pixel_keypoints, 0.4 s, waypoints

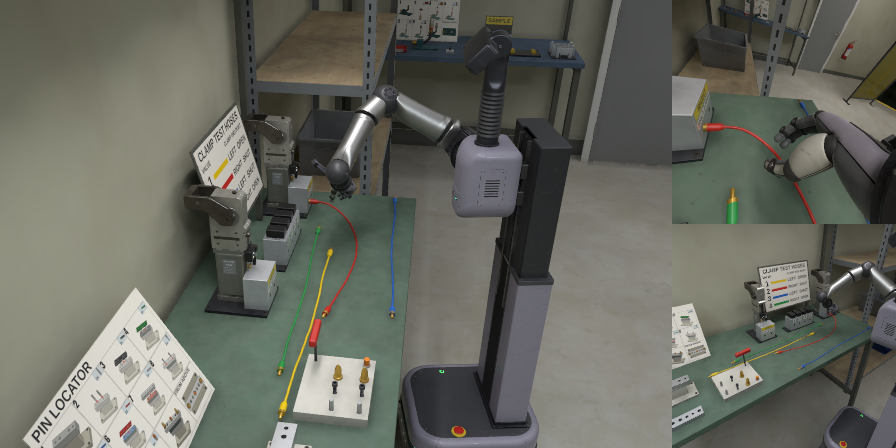R 3 -85 2091, -37 59 72, 73 -30 62, 23, tips 12 21 104, 20 57 105, 6 57 105, -9 34 55. Base. Camera 1893, 1 -88 -48

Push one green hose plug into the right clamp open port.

R503434493491480492507478486t500499500i500500500m500500500r500500500 B500500501
